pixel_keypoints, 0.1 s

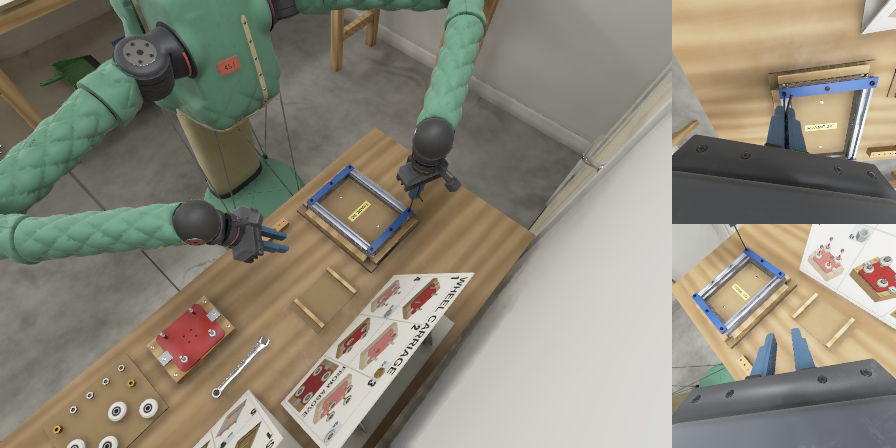R -126 43 898, 68 22 69, 21 85 -48, 22. L 203 -78 1008, -2 49 87, -89 39 -23, 2. Base. Camera 974, 2 -49 -87

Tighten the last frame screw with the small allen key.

R400510500 L587410501574454503581453498 B500500500
